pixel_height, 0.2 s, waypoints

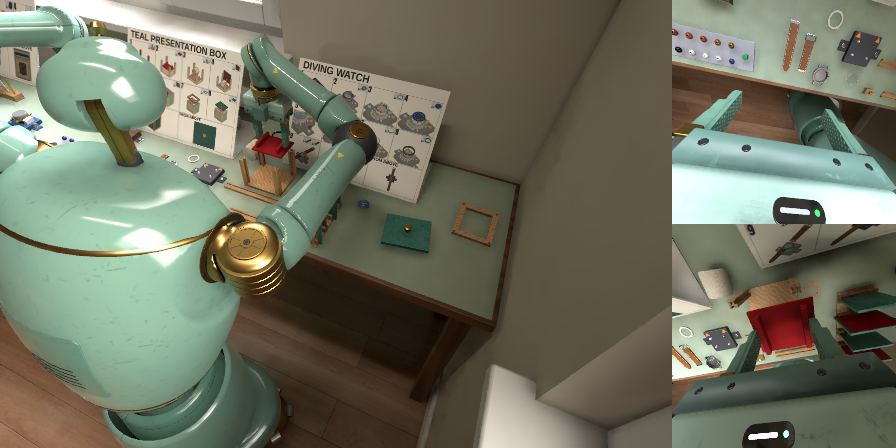R -155 593 805, 0 100 0, 92 0 -40, 67. L -563 540 811, 0 100 0, 91 0 -42, 110. Base. Camera 749, 1 76 65, 100 -2 0

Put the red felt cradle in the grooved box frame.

R265137146501500500490 L106116209500500500500 B500500500
